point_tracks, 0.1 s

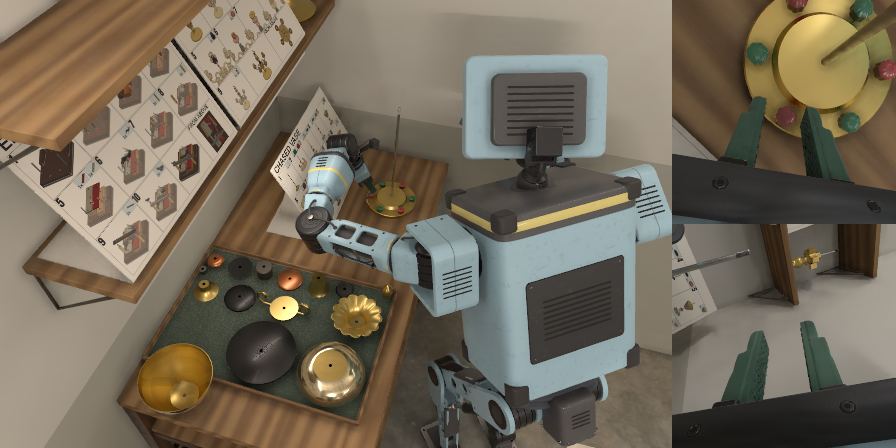R 365 -295 1526, -87 -49 0, 30 -54 -79, 29. L 111 -125 1755, 45 50 74, 29 71 -65, 31. Base. Camera 1274, -1 -67 -74
0: (504.0, 138.0, 1.526)
1: (462.2, 122.7, 1.545)
2: (470.8, 110.6, 1.507)
10: (353.8, 162.3, 1.666)
11: (372.3, 189.4, 1.739)
12: (367.0, 178.8, 1.772)
base: (0.000, 0.000, 0.000)

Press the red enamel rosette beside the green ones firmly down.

0: (504.0, 138.0, 1.526)
1: (462.1, 122.7, 1.545)
2: (470.7, 110.6, 1.507)
10: (353.7, 165.5, 1.665)
11: (372.4, 191.2, 1.741)
12: (366.3, 181.1, 1.772)
